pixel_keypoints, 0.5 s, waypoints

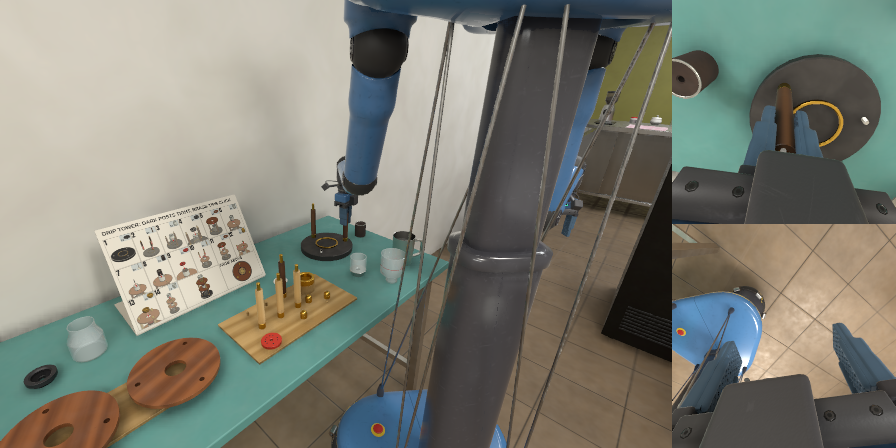R 720 28 1149, -1 91 41, 100 -2 8, 94. L 37 -13 1372, -1 91 41, -54 34 -77, 19. Base. Camera 662, 1 -91 -41

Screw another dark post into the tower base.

R723461500 L509451500507494509511493491 B500500500
